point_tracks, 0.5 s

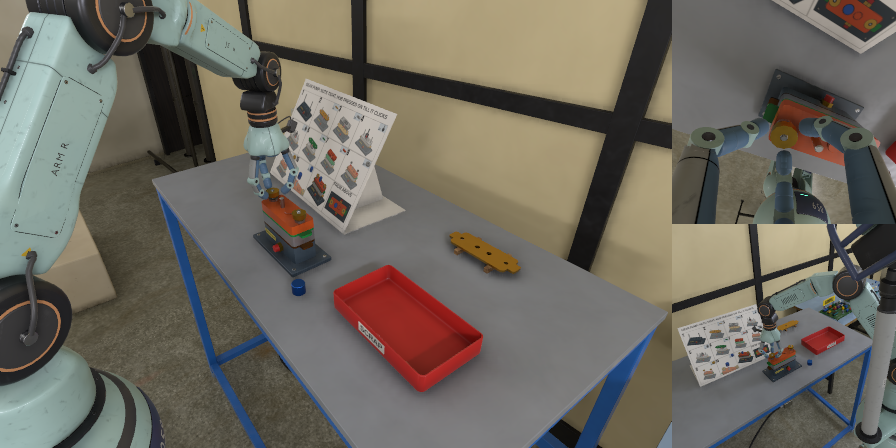R -143 -81 953, 4 85 53, 46 46 -76, 37, tips 0 -26 146, 23 13 146, -23 13 146. Base. Camera 568, -4 -84 -53
0: (264.3, 135.6, 0.889)
1: (266.8, 182.1, 0.974)
2: (275.7, 192.0, 0.931)
3: (0.000, -0.026, 0.146)
4: (0.023, 0.013, 0.146)
5: (-0.023, 0.013, 0.146)
base: (0.000, 0.000, 0.000)

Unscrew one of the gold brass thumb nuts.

0: (264.4, 137.3, 0.891)
1: (274.3, 183.8, 0.973)
2: (268.5, 193.1, 0.936)
3: (0.000, -0.020, 0.146)
4: (0.017, 0.010, 0.146)
5: (-0.017, 0.010, 0.146)
